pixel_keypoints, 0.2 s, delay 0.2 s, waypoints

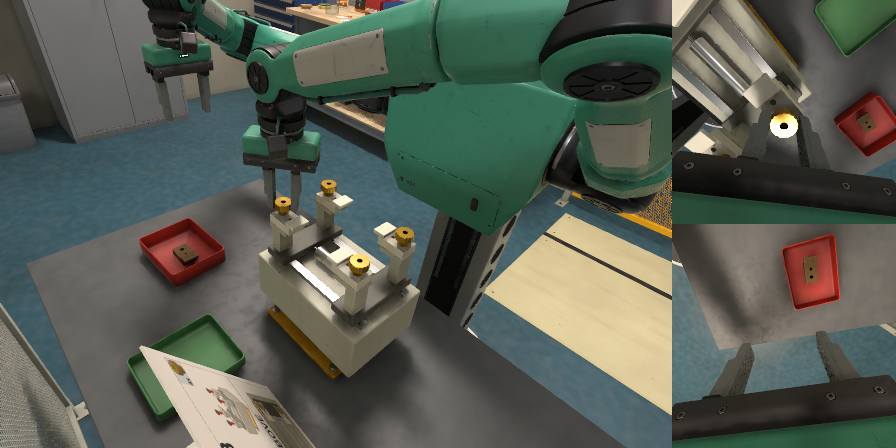R -297 -230 757, -7 79 61, -73 38 -57, 68. L -88 -38 636, -7 79 60, -99 -13 6, 29. Base. Camera 631, 7 -79 -61

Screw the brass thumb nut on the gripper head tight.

R341232500372321500330335500 L446365499444460508450469492 B500499500
